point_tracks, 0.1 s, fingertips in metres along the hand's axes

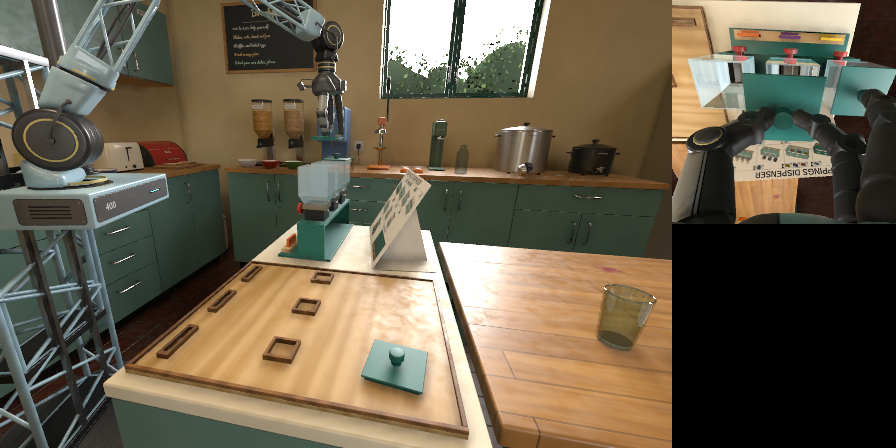R -32 -330 1049, -1 96 28, 24 -27 93, 18, tips 0 -22 175, 30 96 176, 0 19 177, -30 96 176. Base. Camera 394, 1 -96 -28
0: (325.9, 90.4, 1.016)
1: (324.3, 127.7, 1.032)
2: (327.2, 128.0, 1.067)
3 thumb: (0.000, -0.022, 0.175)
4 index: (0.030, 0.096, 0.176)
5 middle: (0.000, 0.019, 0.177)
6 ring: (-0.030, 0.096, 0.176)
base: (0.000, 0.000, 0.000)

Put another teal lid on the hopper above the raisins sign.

0: (327.1, 105.1, 1.041)
1: (326.2, 141.3, 1.064)
2: (327.9, 141.2, 1.085)
3 thumb: (0.000, 0.002, 0.164)
5 middle: (0.000, -0.018, 0.158)
